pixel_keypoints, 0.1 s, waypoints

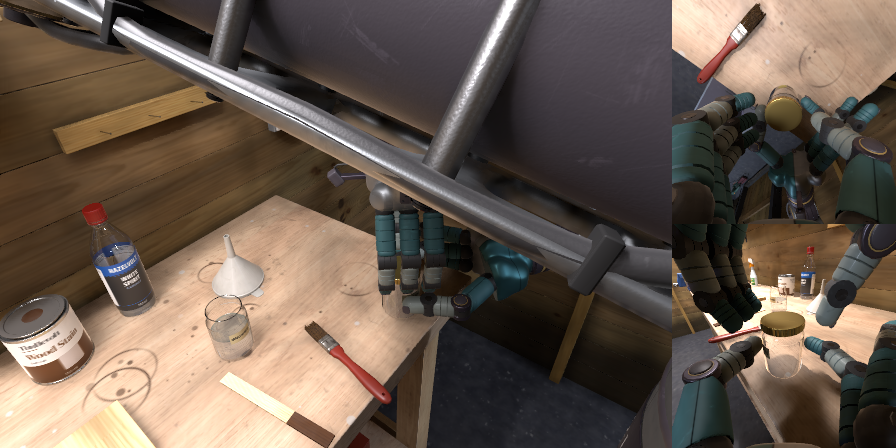R 137 115 784, -97 24 -4, -17 -54 82, 73, tips 0 -52 232, 37 159 211, 0 49 235, -37 164 206. L 121 62 744, 7 82 56, 1 -56 83, 94, tips 0 63 232, 37 -60 235, 0 -60 235, -37 -60 235. Camera 604, -7 -82 -56

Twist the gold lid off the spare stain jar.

R629565500576607511564569490t500506500i500505495m500495500r500500500 L567472507562528503569584510t500501500r500500500
